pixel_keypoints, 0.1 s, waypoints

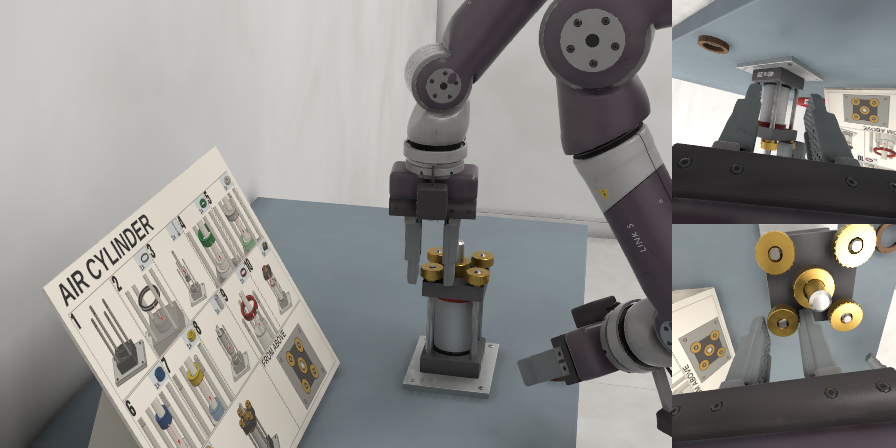R 108 53 1272, 0 94 35, 99 5 -12, 29. L 227 149 1188, -44 29 85, -85 18 -50, 42. Base. Camera 633, 1 -94 -35

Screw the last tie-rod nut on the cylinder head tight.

R593419501582565504596571499 L785674500689719500732697500
